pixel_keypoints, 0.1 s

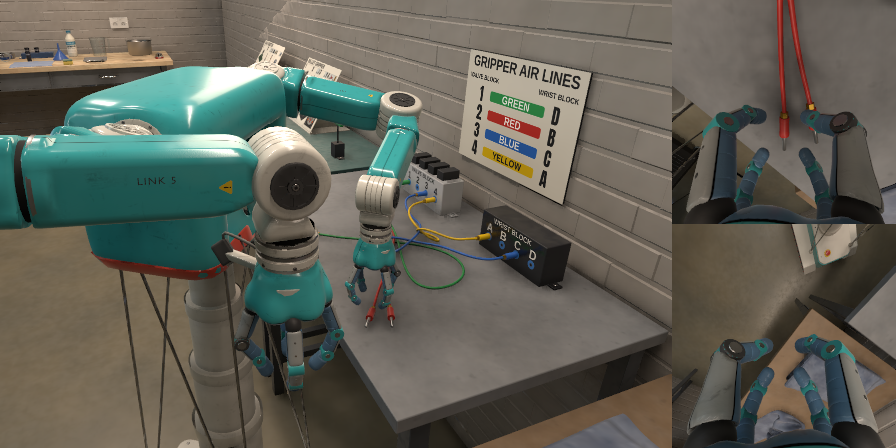R -47 147 534, -1 90 44, 98 -7 18, 37, tips 0 -25 124, 25 0 123, 0 25 123, -25 0 123. L 73 141 1004, -1 91 41, 88 -19 44, 53, tips 0 33 123, 34 0 123, 0 -34 123, -34 0 123. Base. Camera 614, 0 -90 -44

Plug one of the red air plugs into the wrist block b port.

R451559500t500500500i500500500m500500500r500500500 L539536514548609510524621516t500496499i494500499m500506499r506500499
